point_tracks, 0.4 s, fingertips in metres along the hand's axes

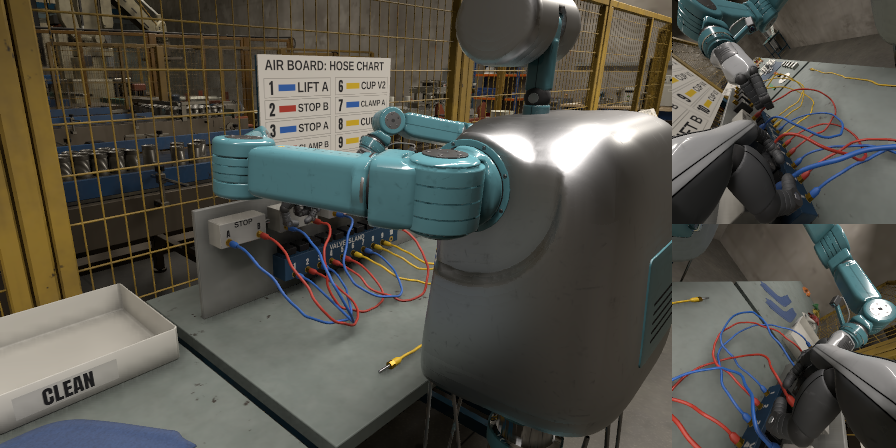R 34 -45 1157, -15 89 44, -71 22 -67, 8, tips 17 30 106, 18 63 108, 7 43 74. L -82 6 1107, -1 95 32, -71 21 -67, 9, tips 18 -30 106, 18 -64 108, 6 -44 73. Base. Camera 541, 0 -95 -30
0: (357.0, 157.9, 1.104)
1: (352.8, 203.5, 1.166)
2: (344.8, 205.7, 1.148)
3 thumb: (0.017, 0.030, 0.106)
4 index: (0.018, 0.063, 0.108)
5 middle: (0.007, 0.043, 0.074)
10: (299.2, 175.0, 1.069)
11: (295.0, 227.1, 1.097)
12: (304.5, 224.3, 1.117)
13 thumb: (0.018, -0.030, 0.106)
14 index: (0.018, -0.064, 0.108)
15 middle: (0.006, -0.044, 0.073)
base: (0.000, 0.000, 0.000)

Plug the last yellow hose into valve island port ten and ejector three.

0: (373.8, 156.7, 1.114)
1: (370.1, 202.7, 1.174)
2: (362.1, 204.1, 1.160)
3 thumb: (0.017, 0.032, 0.106)
4 index: (0.018, 0.060, 0.107)
5 middle: (0.006, 0.043, 0.074)
10: (302.0, 164.7, 0.992)
11: (298.8, 221.1, 1.020)
12: (306.4, 218.3, 1.039)
13 thumb: (0.018, -0.033, 0.106)
14 index: (0.018, -0.061, 0.107)
15 middle: (0.006, -0.044, 0.074)
